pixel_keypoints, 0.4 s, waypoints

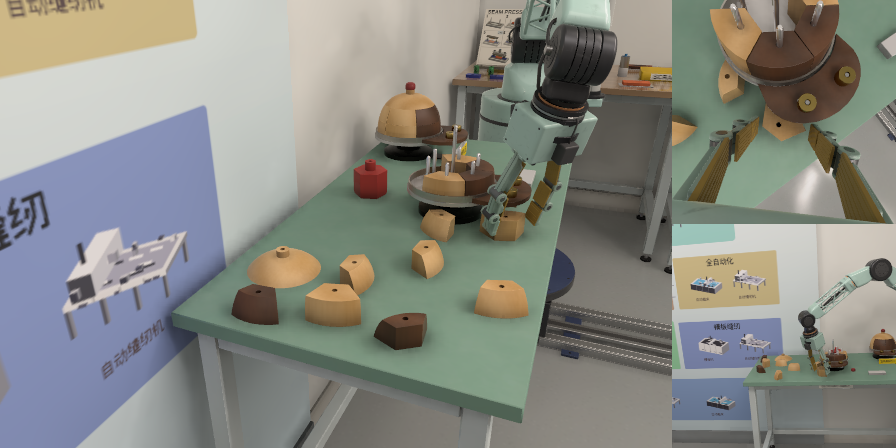R 351 -13 1097, -10 75 66, 92 -19 35, 93. Base. Camera 512, -2 -90 -43

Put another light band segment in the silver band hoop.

R692425510650506510695490509
